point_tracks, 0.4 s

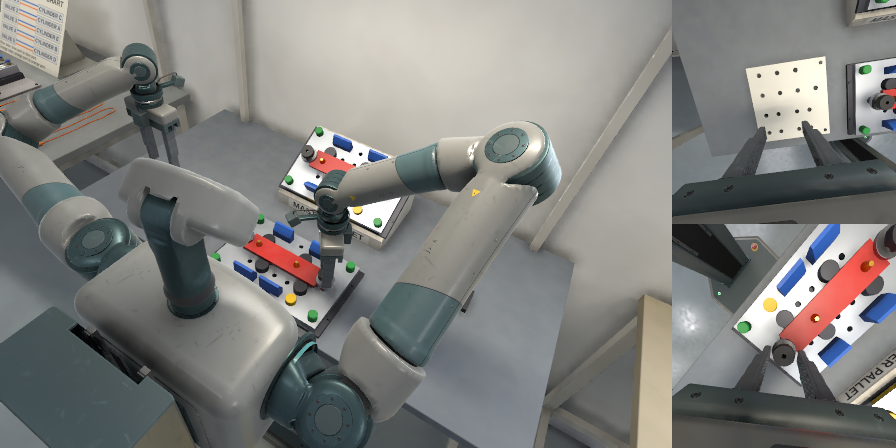R -24 119 983, -9 70 71, -5 -71 70, 49. L -455 -170 1074, -9 70 71, 85 42 -31, 66. Base. Camera 867, 9 -70 -71
0: (329.1, 238.6, 0.898)
1: (325.7, 283.7, 0.958)
2: (324.6, 261.0, 1.007)
10: (153.0, 118.8, 0.989)
11: (175.0, 165.0, 1.061)
12: (151.5, 152.8, 1.087)
base: (0.000, 0.000, 0.000)

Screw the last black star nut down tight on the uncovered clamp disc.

0: (328.6, 239.2, 0.898)
1: (335.7, 280.6, 0.969)
2: (314.0, 264.9, 0.996)
10: (153.1, 118.8, 0.989)
11: (175.1, 165.0, 1.061)
12: (151.6, 152.8, 1.087)
base: (0.000, 0.000, -0.001)
